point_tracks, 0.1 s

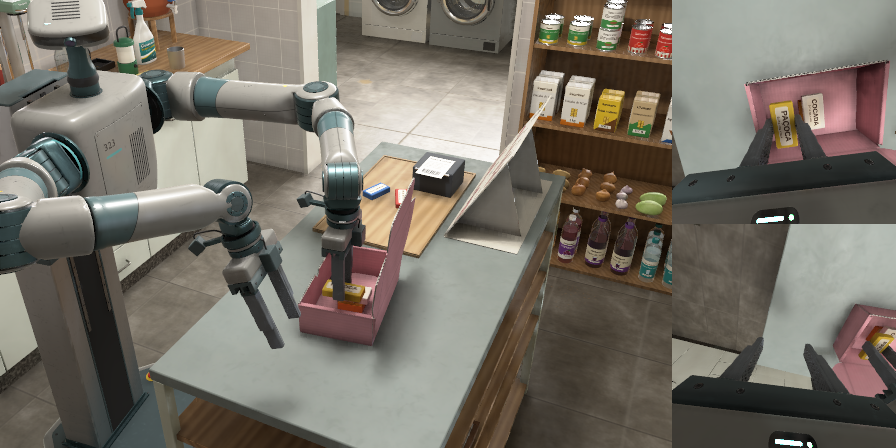R -92 182 1254, 35 85 40, 29 -50 81, 75. L 13 136 1491, 0 85 53, 30 -51 81, 39. Base. Camera 992, -1 -85 -52
0: (257.2, 269.9, 1.206)
1: (273.8, 342.2, 1.215)
2: (292.6, 309.1, 1.292)
10: (341.3, 239.7, 1.427)
11: (345.3, 278.9, 1.515)
12: (337.1, 295.1, 1.467)
base: (0.000, 0.000, 0.000)

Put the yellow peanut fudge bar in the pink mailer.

0: (257.5, 269.7, 1.206)
1: (274.0, 342.0, 1.216)
2: (292.8, 308.9, 1.293)
10: (341.7, 260.9, 1.450)
11: (345.0, 299.8, 1.533)
12: (338.3, 313.5, 1.494)
